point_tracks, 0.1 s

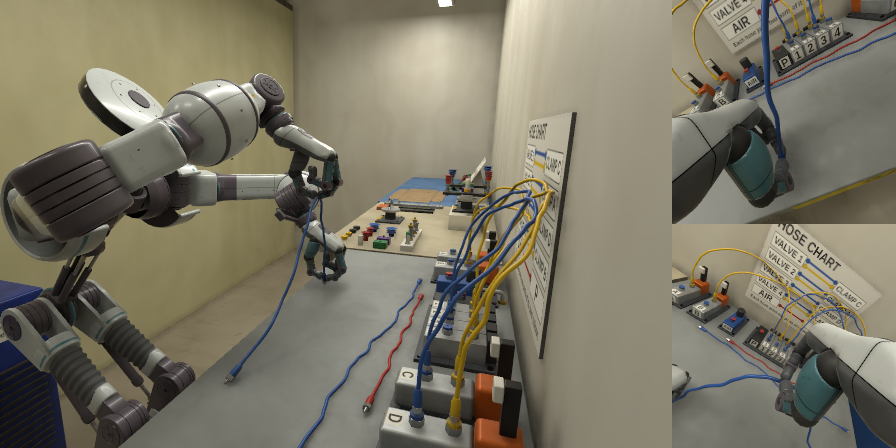R -43 -56 937, 3 98 20, 95 4 -31, 0, tips 24 47 134, 28 66 136, 9 56 79. L -30 159 1176, -6 99 16, -97 -10 24, 0, tips 24 -42 132, 27 -70 135, 9 -56 79. Base. Camera 433, 1 -97 -22
0: (314.0, 144.3, 0.913)
1: (311.9, 198.3, 0.940)
2: (320.2, 198.4, 0.934)
3: (0.024, 0.047, 0.134)
4: (0.028, 0.066, 0.136)
5: (0.009, 0.056, 0.079)
10: (326.8, 237.7, 1.157)
11: (321.0, 278.7, 1.178)
12: (327.8, 279.7, 1.174)
13: (0.024, -0.042, 0.132)
14: (0.027, -0.070, 0.135)
15: (0.009, -0.056, 0.079)
base: (0.000, 0.000, 0.000)

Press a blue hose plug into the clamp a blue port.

0: (318.2, 142.8, 0.920)
1: (316.0, 196.4, 0.948)
2: (324.3, 196.6, 0.941)
3: (0.025, 0.056, 0.129)
4: (0.029, 0.058, 0.131)
10: (329.2, 232.4, 1.159)
11: (323.5, 273.6, 1.179)
12: (330.3, 274.4, 1.175)
13: (0.025, -0.052, 0.128)
14: (0.029, -0.060, 0.130)
